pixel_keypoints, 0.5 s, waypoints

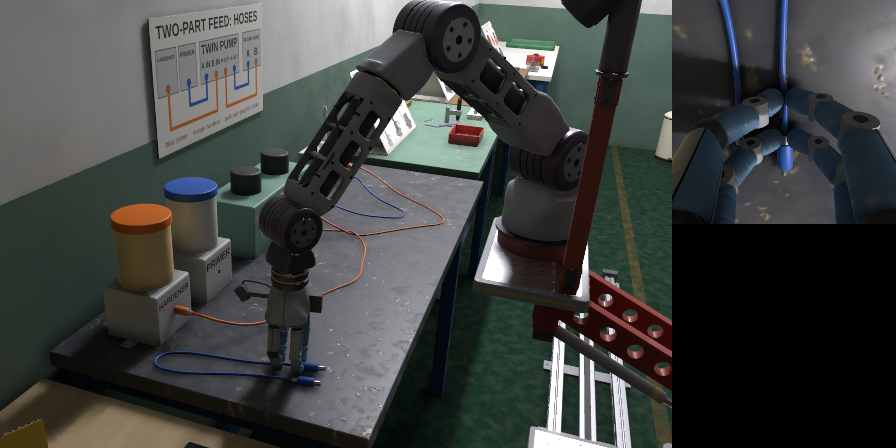R -79 230 1075, -4 92 40, 14 -39 91, 1, tips 18 -8 148, 18 9 148, -18 10 146, -18 -9 147. Base. Camera 654, 4 -92 -39

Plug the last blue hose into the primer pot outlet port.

R456587497455684499456676495t500508497i500490497m500494498r500506498 B500500500
